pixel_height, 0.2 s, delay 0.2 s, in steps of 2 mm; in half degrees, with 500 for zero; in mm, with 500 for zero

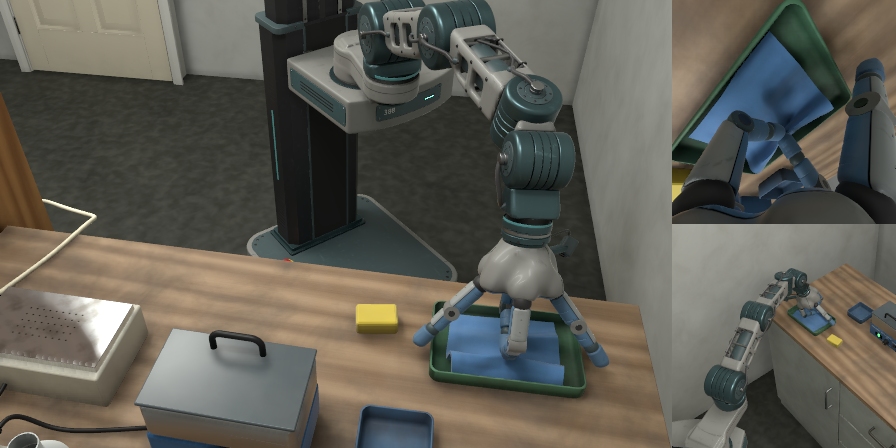R 220 675 542, -6 93 -37, -15 -38 -91, 0, tips 0 -11 150, 115 0 146, 0 4 146, -115 0 146. Camera 1508, -1 64 77, 100 1 0

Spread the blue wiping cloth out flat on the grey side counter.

R507354416500500500514t500495504i504500496m500506506r496500496
